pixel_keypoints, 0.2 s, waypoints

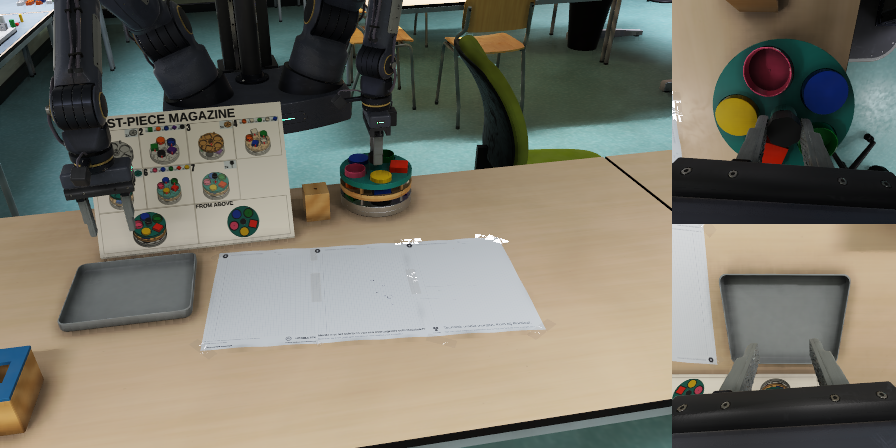R -402 3 1054, 3 85 53, -97 15 -18, 55. L 95 -161 1386, 4 85 53, -11 -53 84, 34. Base. Camera 722, -3 -85 -53

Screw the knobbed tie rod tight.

R260412500298496500255506500 L539326500541392497537404503 B500500500
